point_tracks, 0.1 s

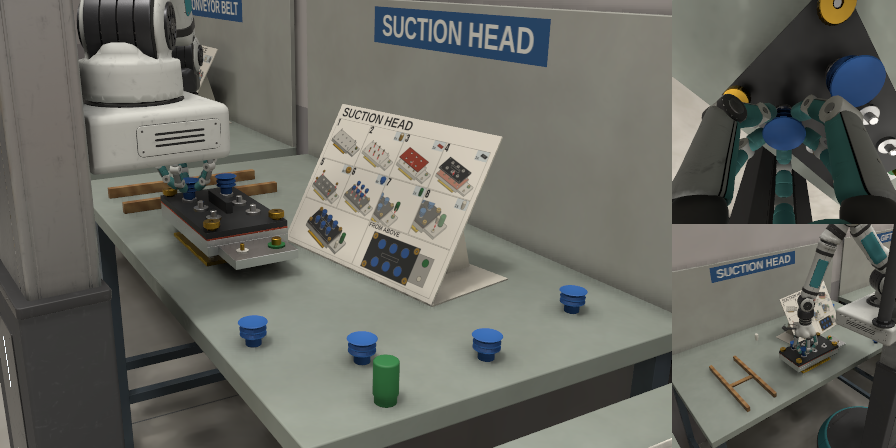R -298 -84 1557, 0 95 32, 40 29 -87, 35, tips 0 -26 146, 25 -8 146, 16 20 146, -15 20 146, -24 -8 146. Base. Camera 526, 0 -95 -31
0: (183.9, 122.2, 1.519)
1: (184.3, 177.8, 1.581)
2: (190.6, 184.5, 1.533)
3: (0.000, -0.026, 0.146)
4: (0.025, -0.008, 0.146)
5: (0.016, 0.020, 0.146)
6: (-0.015, 0.020, 0.146)
7: (-0.024, -0.008, 0.146)
base: (0.000, 0.000, 0.000)

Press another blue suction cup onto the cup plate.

0: (183.9, 124.8, 1.521)
1: (185.2, 181.2, 1.576)
2: (189.7, 186.0, 1.541)
3: (0.000, -0.010, 0.139)
4: (0.003, -0.001, 0.135)
5: (0.003, 0.002, 0.135)
6: (-0.002, 0.002, 0.135)
7: (-0.004, -0.001, 0.134)
